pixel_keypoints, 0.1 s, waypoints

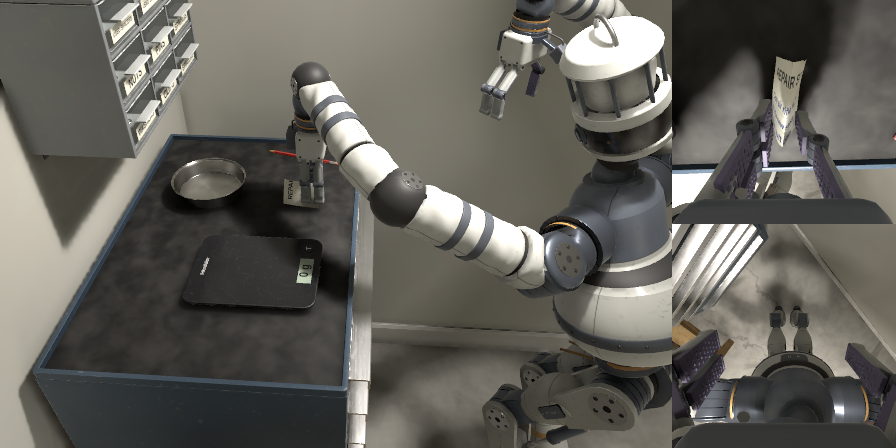R 340 -230 1065, 0 77 64, 75 -42 51, 120. L -45 -69 1101, 0 77 64, 10 -64 77, 24. Camera 685, 0 -77 -64

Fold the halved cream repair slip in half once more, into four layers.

L476369499478439495476454502
